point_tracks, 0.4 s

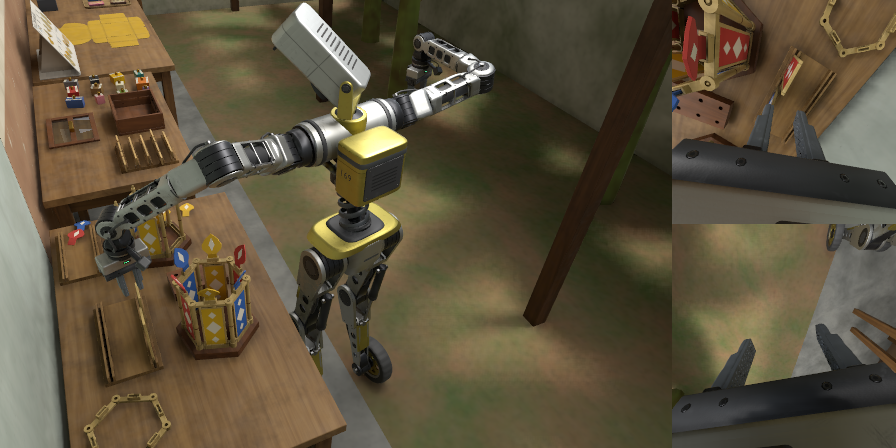R 300 -481 1990, -5 77 63, -62 47 -63, 77. L -508 158 1313, -3 77 64, -76 40 -52, 27. Base. Camera 1233, 5 -77 -63
0: (419.4, 65.2, 1.914)
1: (421.1, 91.8, 2.021)
2: (407.7, 99.9, 1.959)
10: (120.5, 251.0, 1.236)
11: (122.4, 290.7, 1.301)
12: (140.3, 282.1, 1.325)
base: (0.000, 0.000, 0.000)

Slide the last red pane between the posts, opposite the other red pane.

0: (419.3, 65.2, 1.914)
1: (421.0, 91.7, 2.021)
2: (407.7, 99.9, 1.959)
10: (121.9, 261.0, 1.224)
11: (123.9, 299.0, 1.293)
12: (142.1, 293.2, 1.309)
